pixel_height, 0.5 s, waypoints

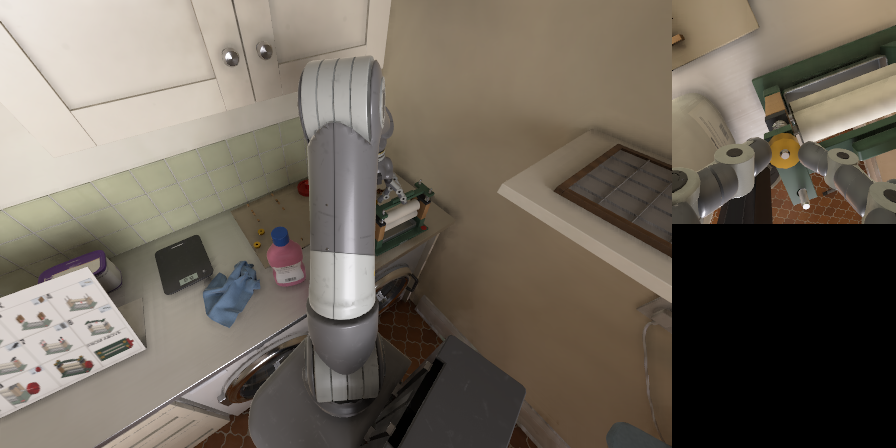R 132 637 665, 10 99 1, 99 -10 14, 20, tips 0 -22 175, 30 96 176, 0 22 178, -30 98 175. Base. Head -49 49. Camera 861, 0 76 65, 100 0 0

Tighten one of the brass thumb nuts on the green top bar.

R373198224502618505485t500510497i500499501m500484494r500497501 B500500500 E501500
